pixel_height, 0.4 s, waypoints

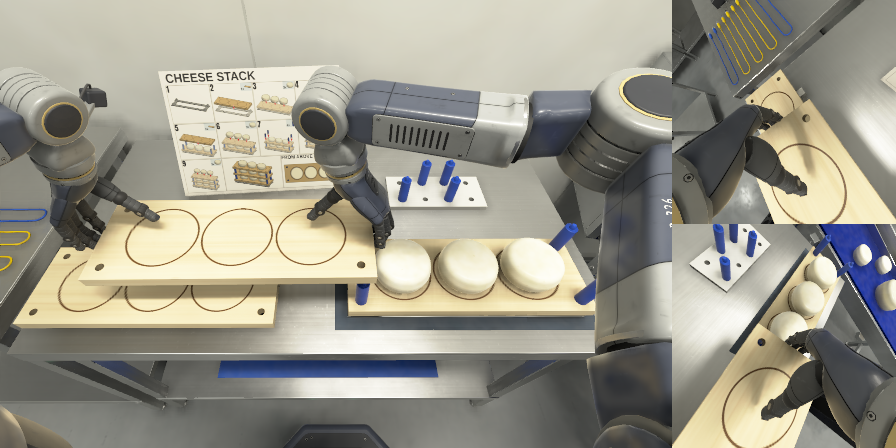R 17 443 351, -38 93 0, 93 38 0, 96, tips 15 -12 123, 21 107 123, 4 108 125, -12 107 121, -28 105 102. L -365 443 347, 37 93 0, 93 -37 1, 96, tips 15 12 123, 21 -107 124, 4 -107 125, -13 -106 122, -28 -105 102. Base. Head 0 52. Camera 636, 0 79 62, 100 0 0

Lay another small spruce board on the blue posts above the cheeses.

R390222195500500504493t500500500i499485504m500480501r501489503l500500501 L184224194500501496493t500500500i500519505m501519501r500508501l500500500 E501500
